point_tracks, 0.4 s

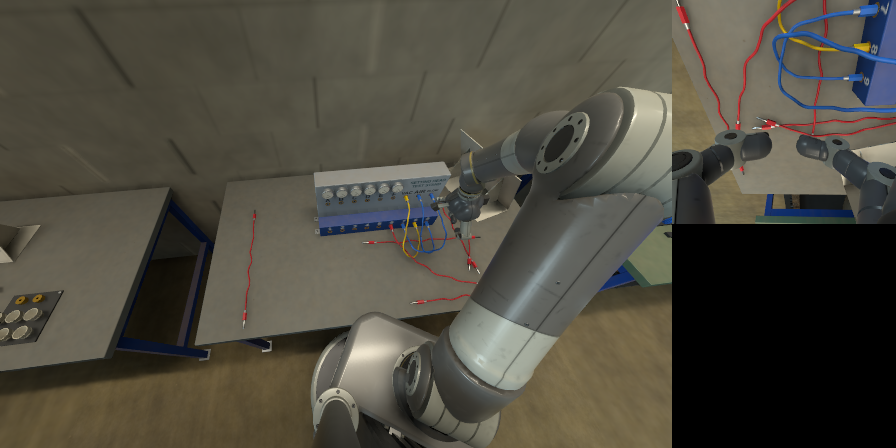R 428 11 804, 20 57 79, 1 -81 58, 23, tips 0 -24 158, 30 124 157, 0 22 160, -30 124 157. Base. Head 24 56. Camera 1698, 0 -55 -83
0: (462.7, 204.6, 0.708)
1: (456.0, 230.9, 0.791)
2: (452.5, 221.1, 0.816)
3: (0.000, -0.024, 0.158)
4: (0.030, 0.124, 0.157)
5: (0.000, 0.022, 0.160)
6: (-0.030, 0.124, 0.157)
base: (0.000, 0.000, 0.000)
head: (0.412, 0.986)

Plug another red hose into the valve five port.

0: (473.0, 213.5, 0.732)
1: (460.9, 239.2, 0.814)
2: (463.5, 230.5, 0.835)
3: (0.000, -0.024, 0.157)
4: (0.030, 0.125, 0.157)
5: (0.000, 0.023, 0.160)
6: (-0.030, 0.125, 0.157)
